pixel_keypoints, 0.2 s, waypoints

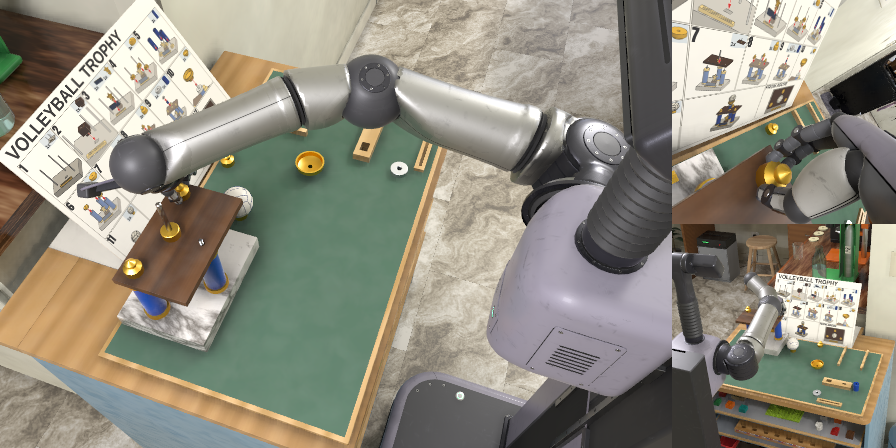R -244 -53 872, 0 56 83, 1 -83 56, 18, tips 11 23 104, 20 51 105, 5 55 105, -8 36 47. Base. Camera 866, -1 -56 -83

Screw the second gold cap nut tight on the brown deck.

R322368500342456504344439495t505511497i499494498m500494498r500500500 B500500500
